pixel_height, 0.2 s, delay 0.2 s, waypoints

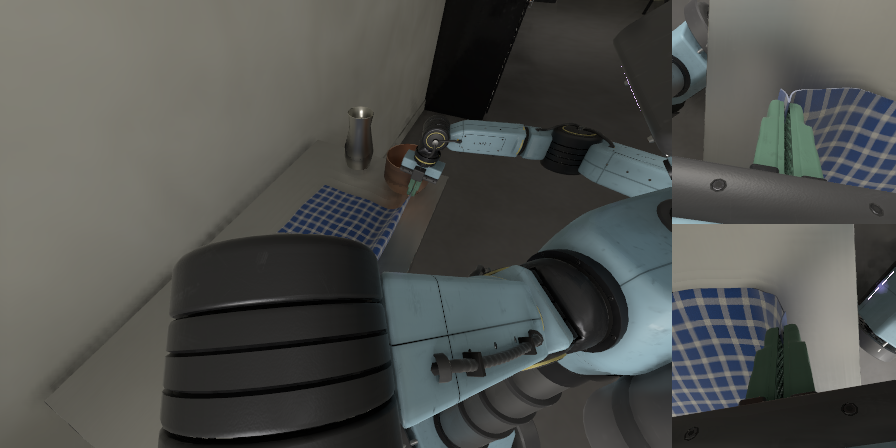R 232 615 713, -11 99 6, 88 13 -46, 3. L -85 616 165, 0 100 0, -88 0 47, 3. Camera 743, -1 73 68, 100 1 0

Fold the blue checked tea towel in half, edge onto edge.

R407182169500500501498 L278382168501499500501
